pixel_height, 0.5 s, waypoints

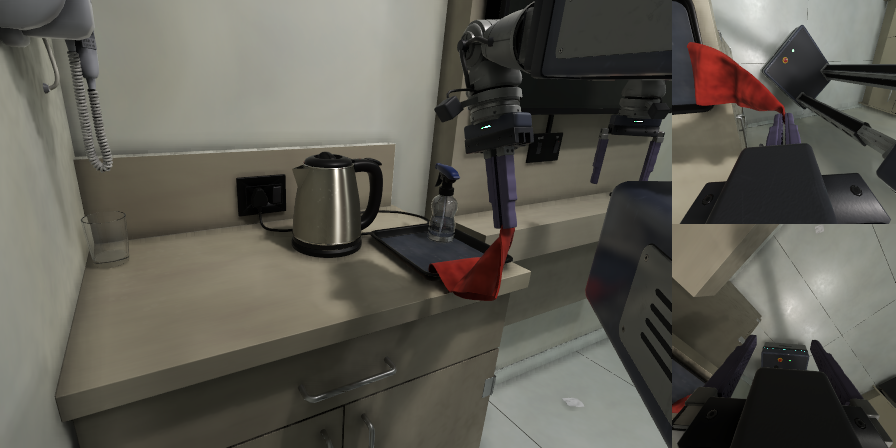R 632 182 843, 0 100 0, 95 0 -32, 80. L 238 169 507, 13 95 -30, 48 -32 -82, 3. Camera 328, 1 34 94, 100 -3 0

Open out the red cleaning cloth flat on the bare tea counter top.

R617179146 L385233163491509509498
